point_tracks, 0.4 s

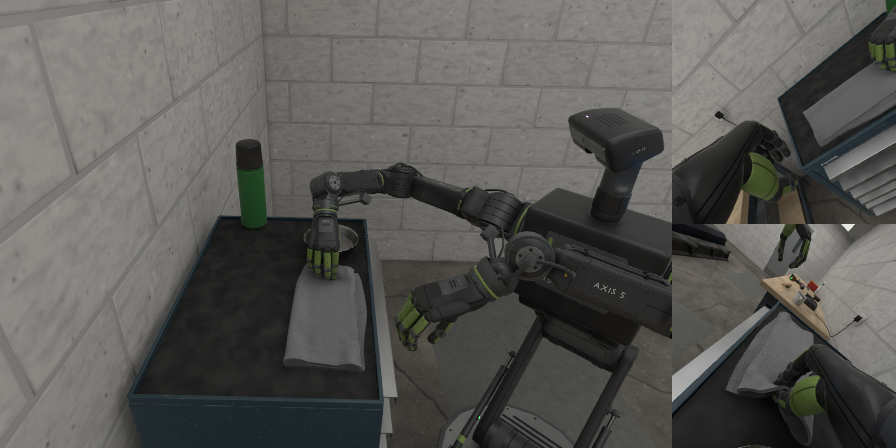R -13 122 1096, -2 95 32, 1 32 -95, 0, tips 17 38 124, 22 53 126, 6 51 126, -13 47 122, -28 49 109. L 145 188 752, -19 86 48, 98 17 9, 26, tips 15 -26 124, 21 -67 125, 4 -68 126, -13 -68 122, -28 -70 109. Camera 673, 2 -87 -49
0: (330.3, 226.7, 1.057)
1: (329.7, 270.7, 1.106)
2: (329.6, 274.2, 1.087)
3: (0.017, 0.038, 0.124)
4: (0.022, 0.053, 0.126)
5: (0.006, 0.051, 0.126)
6: (-0.013, 0.047, 0.122)
7: (-0.028, 0.049, 0.109)
10: (441.9, 277.6, 0.694)
11: (433.2, 335.8, 0.754)
12: (407.1, 331.9, 0.750)
13: (0.015, -0.026, 0.124)
14: (0.021, -0.067, 0.125)
15: (0.004, -0.068, 0.126)
16: (-0.013, -0.068, 0.122)
17: (-0.028, -0.070, 0.109)

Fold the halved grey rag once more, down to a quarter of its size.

0: (330.5, 219.1, 1.041)
1: (330.1, 264.0, 1.090)
2: (330.1, 267.4, 1.071)
3: (0.020, 0.073, 0.106)
4: (0.019, 0.032, 0.116)
5: (0.005, 0.041, 0.120)
6: (-0.013, 0.047, 0.121)
7: (-0.028, 0.050, 0.109)
10: (442.4, 277.4, 0.693)
11: (433.7, 335.7, 0.753)
12: (407.3, 331.7, 0.749)
13: (0.015, -0.026, 0.125)
